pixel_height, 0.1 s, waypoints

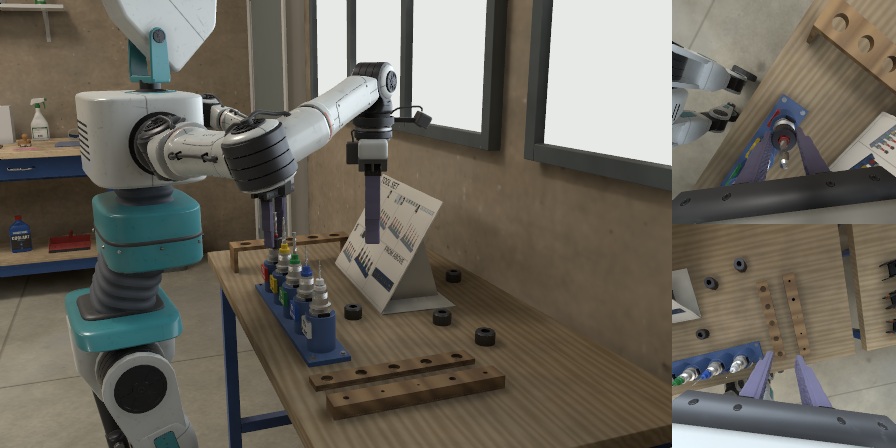R 61 287 1100, 0 100 0, -6 0 -100, 40. L -161 435 1607, 0 100 0, 46 0 89, 42. Base. Camera 580, 0 24 97, 100 1 0

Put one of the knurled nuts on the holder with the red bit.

R372232294500500500500 L274240143500520500512 B500500500
